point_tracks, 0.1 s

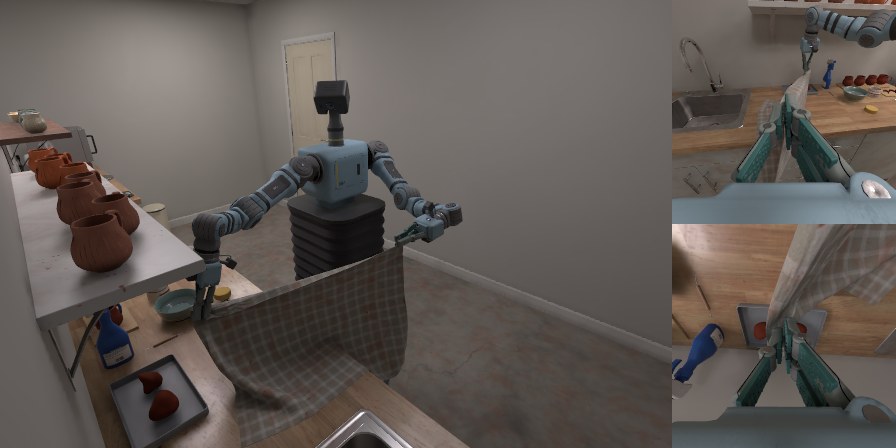R -352 228 926, -18 96 24, 69 29 -66, 2. L 198 53 1087, -82 36 -44, -56 -30 77, 2. Camera 1678, -4 -92 -39
0: (203.7, 268.1, 0.898)
1: (197.6, 309.0, 0.933)
2: (201.3, 312.8, 0.919)
10: (427.7, 225.9, 1.140)
11: (397.5, 239.2, 1.095)
12: (402.4, 241.6, 1.078)

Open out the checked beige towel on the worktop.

0: (203.8, 277.2, 0.927)
1: (197.0, 313.9, 0.972)
2: (202.2, 317.2, 0.964)
10: (424.8, 230.8, 1.150)
11: (393.8, 243.8, 1.110)
12: (398.0, 246.2, 1.094)
